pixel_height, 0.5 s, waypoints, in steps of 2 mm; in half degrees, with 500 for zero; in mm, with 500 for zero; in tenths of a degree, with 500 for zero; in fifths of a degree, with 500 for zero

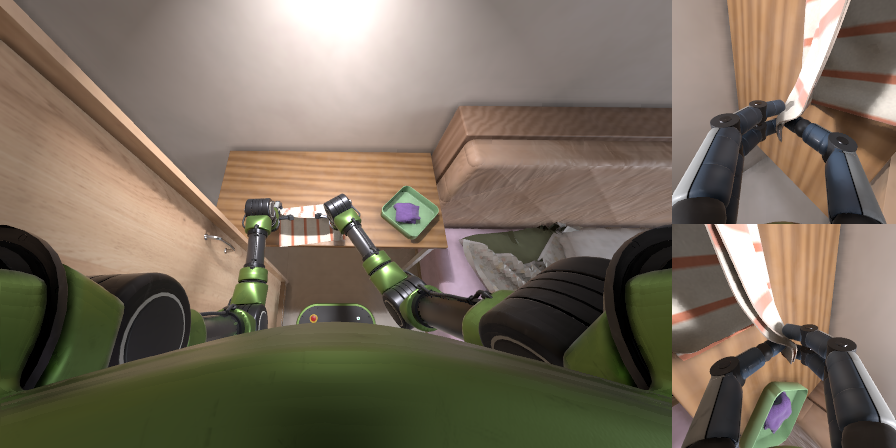R 7 877 459, 0 71 71, 0 -71 71, 0, tips 0 -6 141, 12 7 144, -12 6 144. L -240 875 452, 0 71 71, 0 71 -71, 0, tips 0 5 141, 12 -7 144, -12 -7 144. Base. Head 0 66. Camera 1789, 0 91 41, 100 0 0

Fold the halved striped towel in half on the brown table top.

R336196463t500515492i500488494m500487494 L277196464t500485492i500513494m500513494 B500500500 E500500
